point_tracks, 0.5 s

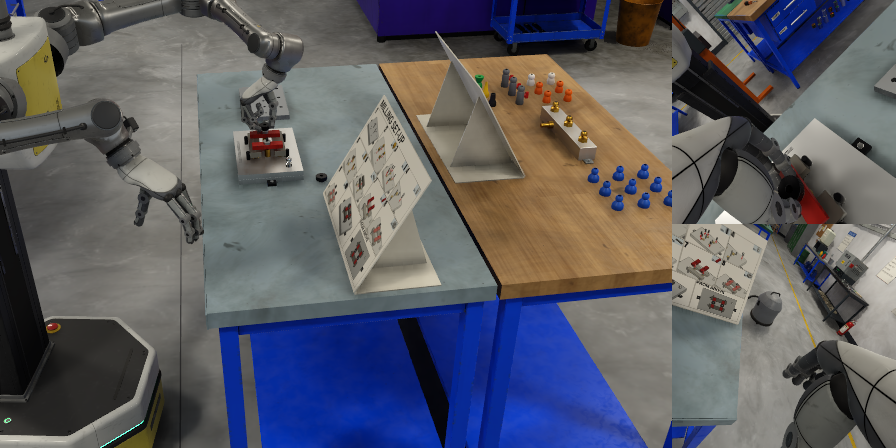R -321 1 1517, 0 84 55, 93 20 -30, 104, tips 9 -10 133, 25 112 135, 6 113 135, -11 113 131. L -197 -271 2165, 19 84 51, 98 -14 -13, 19, tips 15 -31 134, 25 -68 135, 6 -65 135, -11 -47 60. Base. Camera 1035, 0 -84 -54
0: (160.1, 168.6, 1.451)
1: (139.5, 217.1, 1.535)
2: (195.8, 230.1, 1.498)
3: (0.009, -0.010, 0.133)
4: (0.025, 0.112, 0.135)
5: (0.006, 0.113, 0.135)
6: (-0.011, 0.113, 0.131)
10: (252.3, 82.8, 2.104)
11: (269.8, 122.5, 2.163)
12: (255.9, 124.8, 2.168)
13: (0.015, -0.031, 0.134)
14: (0.025, -0.068, 0.135)
15: (0.006, -0.065, 0.135)
16: (-0.011, -0.047, 0.060)
base: (0.000, 0.000, 0.000)

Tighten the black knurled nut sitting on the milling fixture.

0: (159.9, 168.4, 1.451)
1: (139.4, 216.9, 1.535)
2: (195.7, 229.9, 1.498)
10: (253.3, 81.1, 2.112)
11: (266.3, 122.9, 2.163)
12: (259.3, 122.9, 2.172)
13: (0.017, -0.065, 0.120)
14: (0.023, -0.050, 0.128)
15: (0.006, -0.055, 0.131)
16: (-0.011, -0.046, 0.061)
